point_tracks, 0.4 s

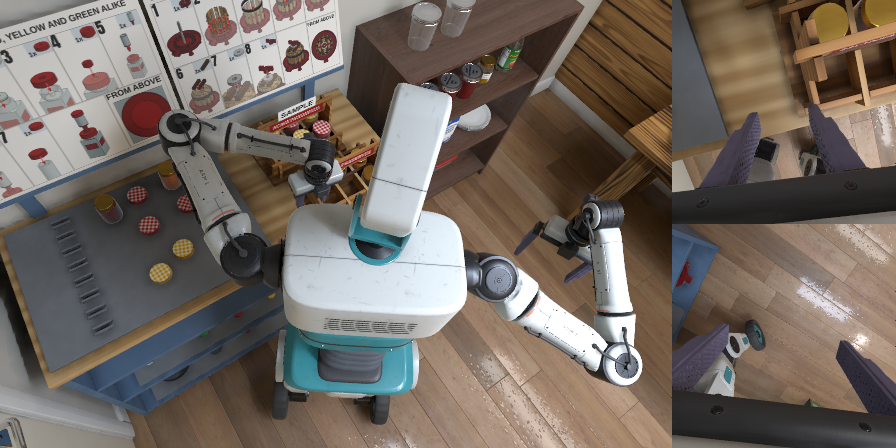R 538 103 1186, -8 47 88, 84 51 -20, 128. L -70 -64 1262, -14 34 93, 90 -35 26, 57. Base. Camera 2054, 8 -48 -88
0: (567.0, 242.5, 1.081)
1: (516.5, 248.0, 1.201)
2: (569.6, 277.9, 1.171)
10: (313.8, 181.3, 1.151)
11: (322.3, 195.2, 1.272)
12: (296.7, 204.5, 1.252)
base: (0.000, 0.000, 0.000)

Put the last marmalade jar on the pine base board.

0: (567.0, 242.5, 1.081)
1: (516.5, 248.0, 1.201)
2: (569.7, 277.8, 1.171)
10: (281.7, 174.6, 1.158)
11: (291.8, 186.8, 1.282)
12: (265.0, 197.2, 1.258)
